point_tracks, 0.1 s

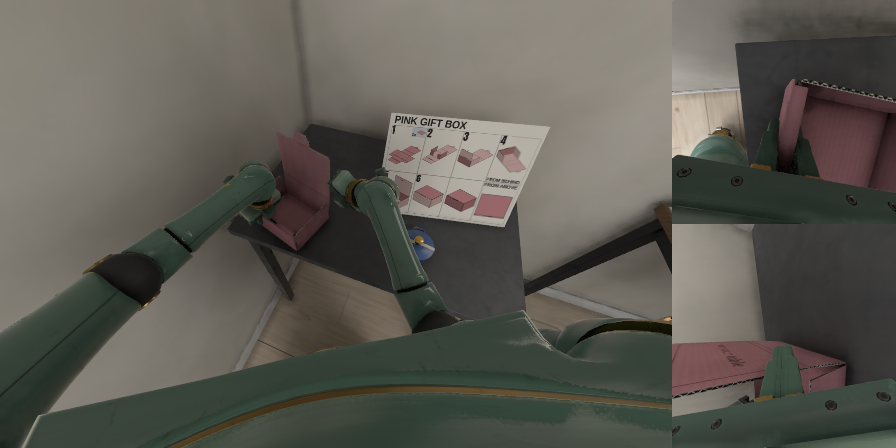R -11 -108 659, -50 -24 83, 62 57 53, 0. L -228 -17 696, -22 39 89, 62 -65 44, 13. Base. Camera 1462, 0 -57 -82
0: (354.4, 191.4, 0.559)
1: (329.1, 184.2, 0.654)
2: (333.3, 188.7, 0.665)
10: (258.5, 198.6, 0.589)
11: (265.7, 214.0, 0.703)
12: (257.5, 220.9, 0.689)
base: (0.000, 0.000, 0.000)

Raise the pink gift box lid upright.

0: (351.8, 193.8, 0.554)
1: (326.1, 185.7, 0.648)
2: (331.4, 191.2, 0.661)
10: (258.7, 199.1, 0.590)
11: (265.3, 214.9, 0.703)
12: (258.2, 220.8, 0.690)
